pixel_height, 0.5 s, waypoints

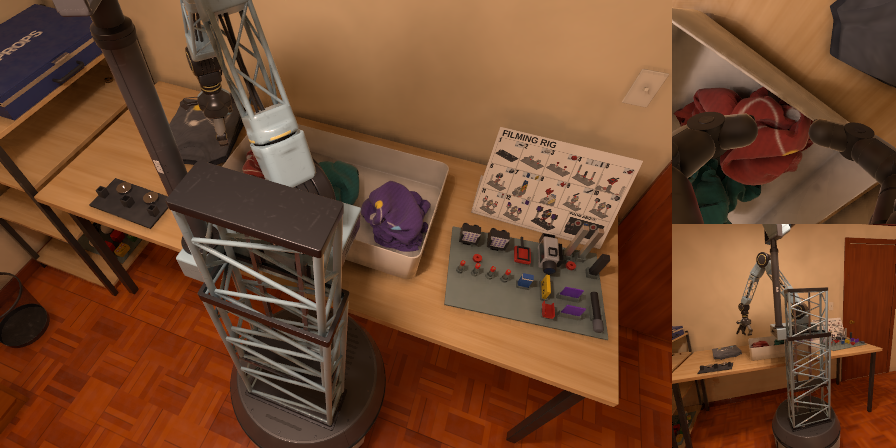R -371 967 1118, -1 100 1, -22 -1 97, 40, tips 0 -33 158, 30 125 156, 0 30 160, -30 118 163. Base. Camera 1181, 0 79 61, 100 0 0

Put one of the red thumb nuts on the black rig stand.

R280133211499468499499t500500500i500500500m500500500r500503497 B500500500
